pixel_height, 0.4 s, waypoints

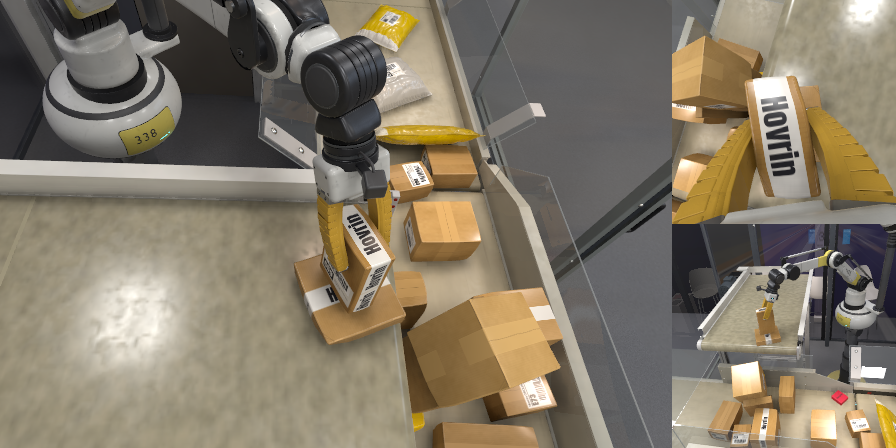R 91 543 293, 19 92 -35, -88 0 -48, 48. Camera 1171, 9 84 53, 99 -10 0

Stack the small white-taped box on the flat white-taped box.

R357255623500500500487
